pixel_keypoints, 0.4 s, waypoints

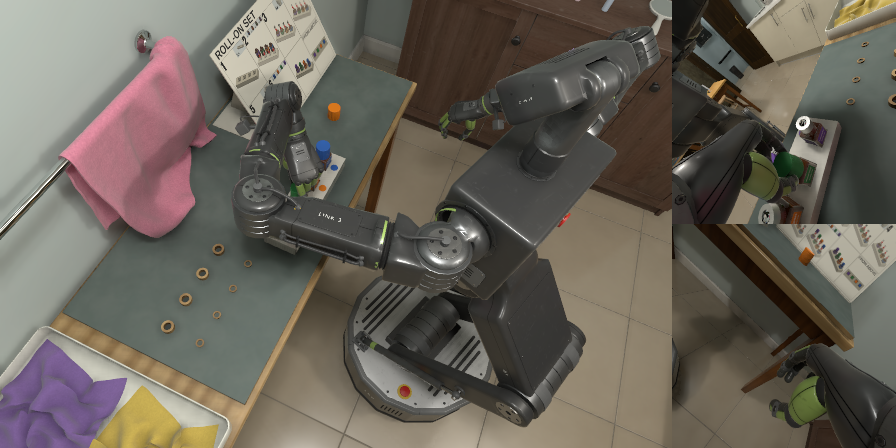R 365 -276 1470, -6 49 87, -97 -25 7, 33, tips 15 23 124, 23 71 125, 6 71 125, -10 41 66, -21 39 60. L -91 -82 1128, -6 49 87, -43 -80 42, 18, tips 15 -24 124, 15 -68 125, 6 -45 63, -10 -43 56, -22 -42 51. Base. Camera 1836, 6 -49 -87

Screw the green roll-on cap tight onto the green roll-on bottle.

R627326500625370500606362500t500500500i500500500m500500501r500500500l500499500 L461402500459440499464455502t500501500i500499500m500500500r500500500l500500500 B500500500
